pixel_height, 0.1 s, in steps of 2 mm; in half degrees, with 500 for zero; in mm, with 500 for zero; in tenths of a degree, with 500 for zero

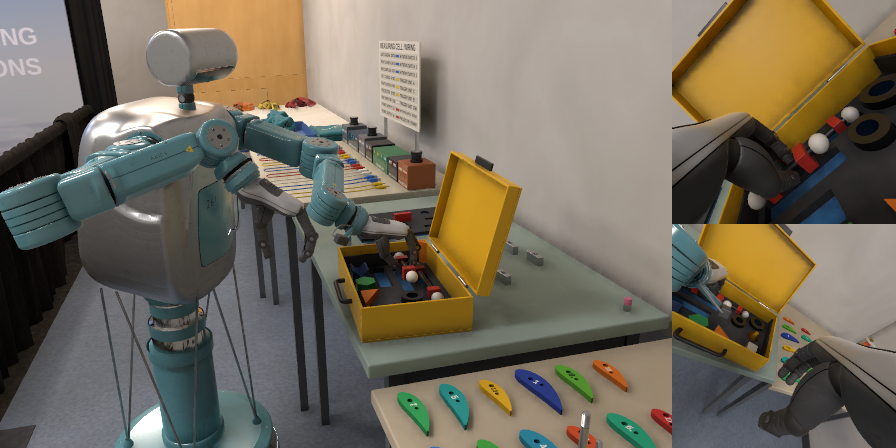R -105 366 924, 0 100 0, 98 0 -20, 50, tips 15 14 125, 21 80 125, 4 80 125. L 129 497 1137, 33 94 4, -94 33 -13, 6, tips 15 -37 124, 21 -58 125, 4 -58 125. Base. Camera 1347, -1 33 95, 100 5 0

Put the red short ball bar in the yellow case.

R285251490500500500501t500500500 L404267423501501496494t501485495i499510496m500506497 B500500500
